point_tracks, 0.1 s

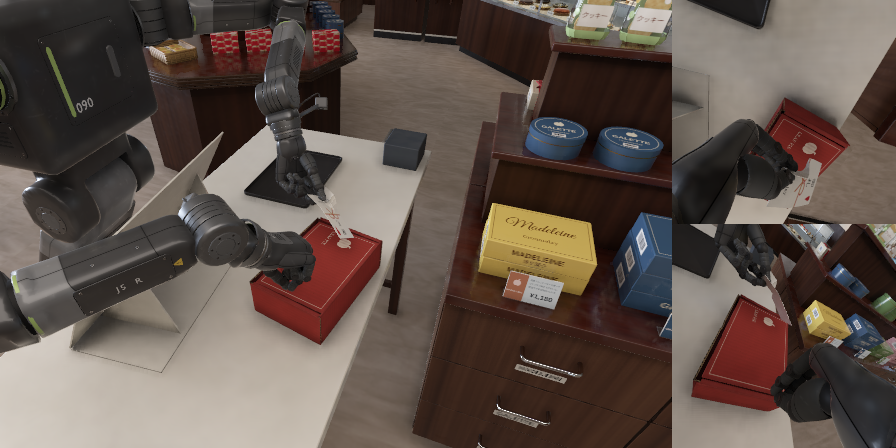R -83 99 708, 2 75 66, 74 -45 50, 0, tips 15 44 123, 24 49 125, 5 48 124, -10 43 56, -22 42 51. L -33 -56 870, 54 78 -31, 31 -53 -79, 0, tips 15 -42 124, 24 -48 125, 5 -47 125, -11 -43 56, -22 -42 51. Base. Camera 1470, 1 -78 -62
0: (278.4, 228.8, 0.629)
1: (281.4, 284.1, 0.703)
2: (290.8, 278.0, 0.713)
3: (0.015, 0.044, 0.123)
4: (0.024, 0.049, 0.125)
5: (0.005, 0.048, 0.124)
6: (-0.010, 0.043, 0.056)
7: (-0.022, 0.042, 0.051)
10: (290.3, 154.5, 0.907)
11: (320.7, 193.4, 0.862)
12: (318.0, 198.9, 0.878)
13: (0.015, -0.042, 0.124)
14: (0.024, -0.048, 0.125)
15: (0.005, -0.047, 0.125)
16: (-0.011, -0.043, 0.056)
17: (-0.022, -0.042, 0.051)
base: (0.000, 0.000, 0.000)

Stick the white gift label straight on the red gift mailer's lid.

0: (278.4, 229.4, 0.629)
1: (281.4, 284.7, 0.703)
2: (290.8, 278.6, 0.713)
3: (0.018, 0.062, 0.115)
4: (0.021, 0.040, 0.121)
5: (0.005, 0.041, 0.120)
7: (-0.021, 0.041, 0.051)
10: (280.9, 167.8, 0.867)
11: (311.1, 210.3, 0.822)
12: (308.4, 215.6, 0.838)
13: (0.017, -0.060, 0.116)
14: (0.021, -0.040, 0.122)
15: (0.005, -0.040, 0.121)
